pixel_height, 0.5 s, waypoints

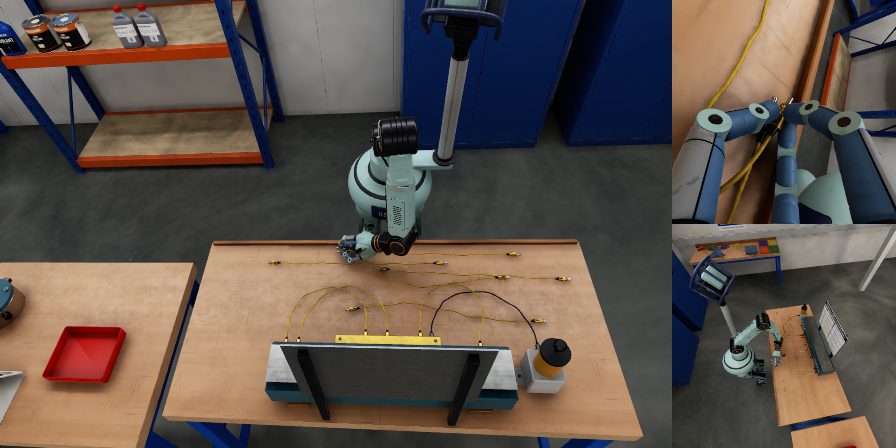R -98 1283 923, -77 54 33, 9 -42 90, 7, tips 0 -13 146, 7 4 145, -10 9 146. Base. Camera 1310, -8 78 62, 100 10 0

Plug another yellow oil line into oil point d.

R342248022500500500493t500502499i500500500m500494499 B500500500
